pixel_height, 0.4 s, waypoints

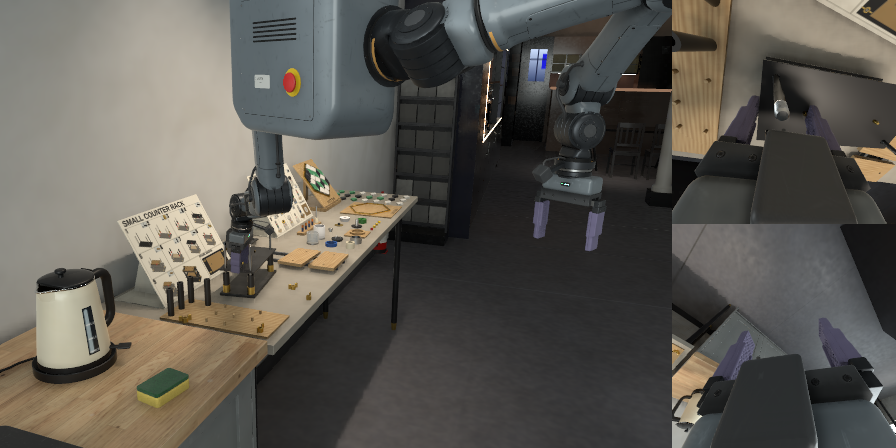R 449 295 1006, 0 100 0, 65 0 -76, 94. L -303 594 1659, -10 99 11, 18 -9 98, 68. Base. Camera 690, 0 26 96, 100 -2 0

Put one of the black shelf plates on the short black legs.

R564236396 L239267084500500500515 B500501499
